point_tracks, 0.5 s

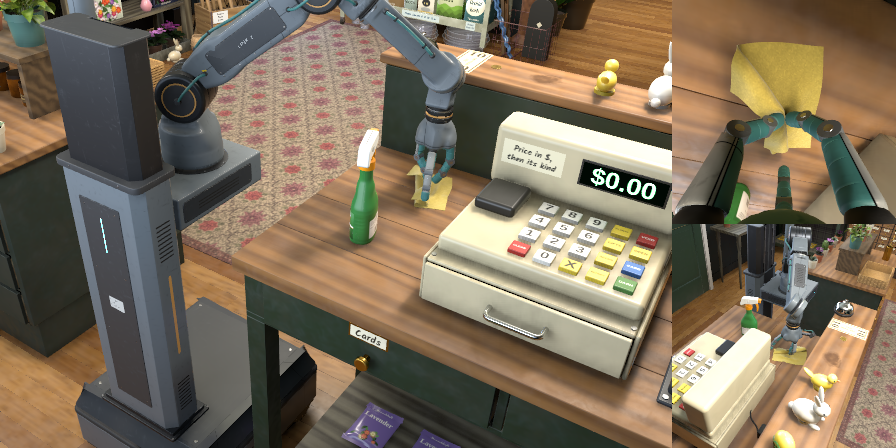R 220 -107 1608, -3 83 55, 70 41 -58, 55, tips 0 -8 147, 9 6 147, -76 44 144. Camera 826, 3 -84 -55
0: (436.0, 129.4, 1.541)
1: (417.7, 170.6, 1.629)
2: (443.2, 182.7, 1.586)
3: (0.000, -0.008, 0.147)
4: (0.009, 0.006, 0.147)
5: (-0.076, 0.044, 0.144)

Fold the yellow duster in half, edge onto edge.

0: (441.5, 136.1, 1.548)
1: (425.7, 178.0, 1.632)
2: (446.1, 187.7, 1.597)
3: (0.000, -0.006, 0.145)
4: (0.005, 0.003, 0.146)
